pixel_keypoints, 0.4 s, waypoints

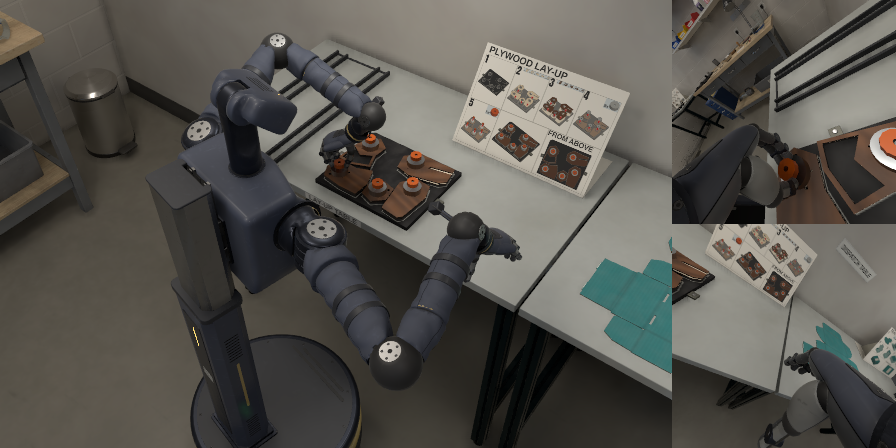R 336 90 1556, 4 69 72, 78 -47 41, 96, tips 15 -12 123, 21 106 124, 4 106 125, -13 107 122, -28 104 102. L 9 -174 1955, 4 70 72, 92 25 -29, 25, tips 15 -26 124, 24 -65 125, 6 -66 125, -10 -43 56, -22 -42 51. Base. Camera 1351, -4 -69 -72

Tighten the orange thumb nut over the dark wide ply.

R654503500t500500500i500500500r500500500 L500356500512406502493407497t500505500i500494500m500495500r500501500l500500500 B500500500
